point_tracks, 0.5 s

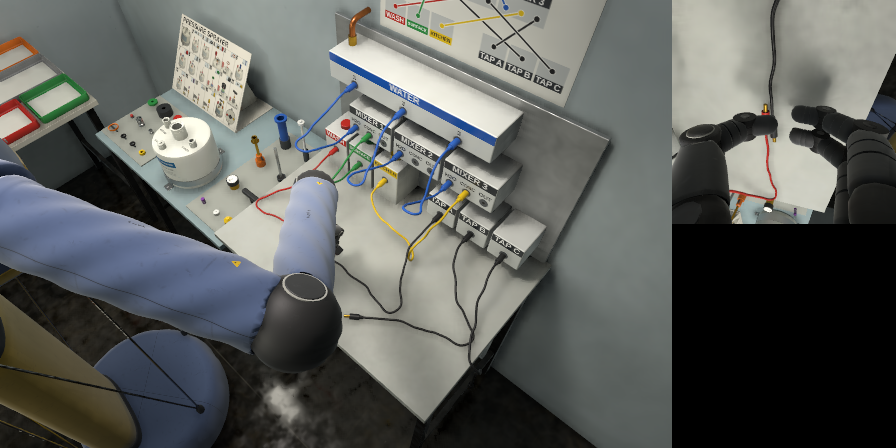R -34 86 1299, 13 44 89, -67 70 -25, 14, tips 0 -19 159, 15 18 160, -15 18 160. Base. Camera 1961, -6 -60 -80
0: (314.8, 236.6, 1.192)
1: (326.6, 250.5, 1.303)
2: (317.9, 259.7, 1.295)
3: (0.000, -0.019, 0.159)
4: (0.015, 0.018, 0.160)
5: (-0.015, 0.018, 0.160)
base: (0.000, 0.000, 0.000)

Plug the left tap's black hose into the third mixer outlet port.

0: (308.2, 228.5, 1.252)
1: (319.6, 240.6, 1.365)
2: (312.3, 250.1, 1.356)
4: (0.015, 0.017, 0.161)
5: (-0.015, 0.018, 0.161)
